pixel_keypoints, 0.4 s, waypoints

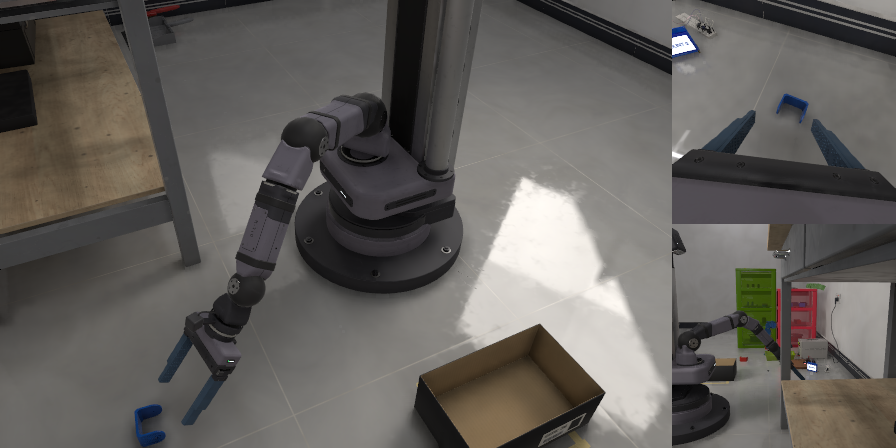R -316 345 1100, -54 82 20, -58 -54 61, 104. Camera 1073, 0 -76 -66

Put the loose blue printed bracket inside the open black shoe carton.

R355685512340789510314724507
